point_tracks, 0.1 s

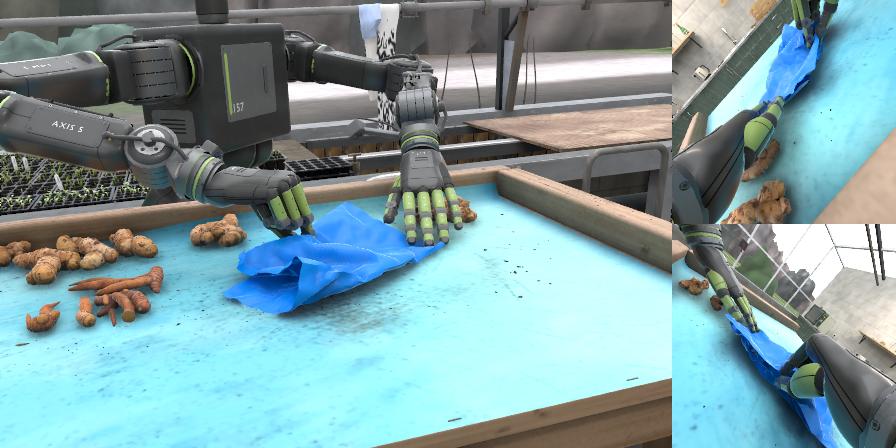R -39 26 755, 53 84 14, 82 -45 -35, 0, tips 14 41 125, 16 52 126, 6 45 63, -10 43 56, -22 41 51. L 121 24 898, 5 98 18, 6 -19 98, 29, tips 55 -104 74, 26 -142 99, 4 -154 102, -17 -143 100, -39 -123 85. Camera 1181, -5 -95 -31
0: (253.3, 163.3, 0.738)
1: (298.1, 246.4, 0.758)
2: (310.6, 239.5, 0.751)
3: (0.014, 0.041, 0.125)
4: (0.016, 0.052, 0.126)
5: (0.006, 0.045, 0.063)
6: (-0.010, 0.043, 0.056)
7: (-0.022, 0.041, 0.051)
10: (412.4, 160.3, 0.876)
11: (413.1, 235.6, 0.922)
12: (415.5, 242.4, 0.874)
13: (0.055, -0.104, 0.074)
14: (0.026, -0.142, 0.099)
15: (0.004, -0.154, 0.102)
16: (-0.017, -0.143, 0.100)
17: (-0.039, -0.123, 0.085)

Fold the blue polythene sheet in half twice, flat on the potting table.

0: (253.7, 151.1, 0.732)
1: (299.0, 235.2, 0.752)
2: (311.5, 228.1, 0.745)
3: (0.017, 0.061, 0.117)
4: (0.020, 0.033, 0.118)
5: (0.006, 0.045, 0.062)
6: (-0.011, 0.043, 0.056)
7: (-0.021, 0.041, 0.052)
10: (412.4, 160.4, 0.876)
11: (413.1, 235.7, 0.923)
12: (415.5, 242.5, 0.875)
13: (0.055, -0.103, 0.075)
14: (0.027, -0.141, 0.100)
16: (-0.018, -0.143, 0.099)
17: (-0.039, -0.122, 0.086)
